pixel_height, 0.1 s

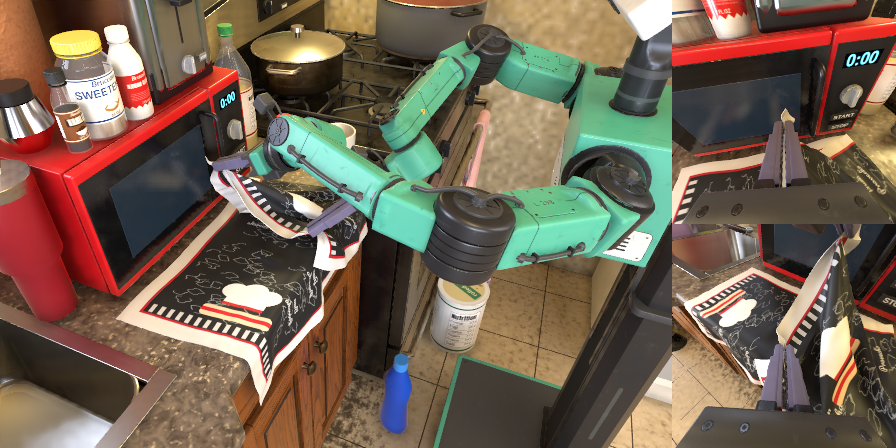R -39 573 707, -80 59 -13, -16 0 99, 3. L -205 465 758, -79 43 44, 49 0 87, 3. Camera 622, 0 62 78, 100 0 0

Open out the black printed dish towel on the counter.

R316222058500500501502 L222160161501501500503
